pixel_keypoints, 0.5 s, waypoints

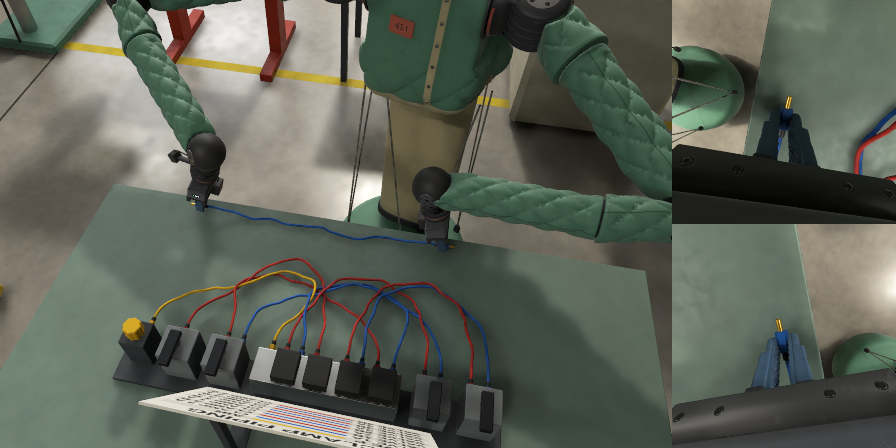R -350 -52 1432, -25 55 80, 21 -78 60, 12. L 263 49 1353, 26 63 73, -20 78 -60, 12. Base. Camera 1991, 0 -61 -79

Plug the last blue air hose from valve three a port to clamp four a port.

R371386421367443425368434421 L587437422592498427595488422 B500500500
